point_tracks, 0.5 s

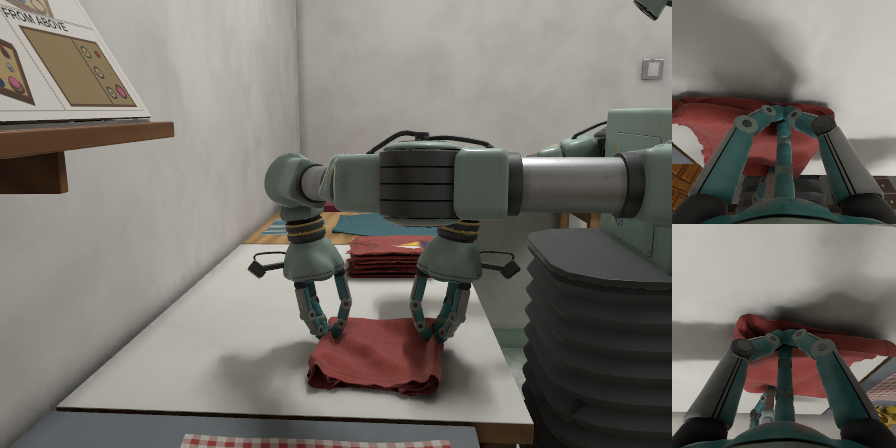R 153 164 871, -16 97 21, -53 9 -84, 0, tips 0 -6 147, 5 3 148, -9 7 148. L -16 167 908, 19 97 18, -42 -8 90, 0, tips 0 5 148, 6 -3 148, -10 -5 148. Base. Camera 368, -2 -98 -20
0: (451.0, 255.3, 0.847)
1: (437.9, 329.1, 0.880)
2: (432.8, 332.4, 0.863)
3: (0.000, -0.006, 0.147)
4: (0.005, 0.003, 0.148)
5: (-0.009, 0.007, 0.148)
10: (310.3, 255.9, 0.887)
11: (322.5, 326.8, 0.917)
12: (327.7, 329.9, 0.899)
13: (0.000, 0.005, 0.148)
14: (0.006, -0.003, 0.148)
15: (-0.010, -0.005, 0.148)
base: (0.000, 0.000, 0.000)

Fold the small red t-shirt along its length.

0: (450.6, 248.3, 0.853)
1: (441.7, 319.4, 0.900)
2: (428.3, 327.5, 0.856)
3: (0.000, 0.019, 0.132)
4: (-0.023, -0.014, 0.122)
5: (0.023, -0.013, 0.123)
10: (310.3, 249.1, 0.889)
11: (318.5, 317.3, 0.935)
12: (332.5, 325.8, 0.886)
13: (0.000, -0.020, 0.131)
14: (-0.026, 0.015, 0.121)
15: (0.023, 0.013, 0.123)
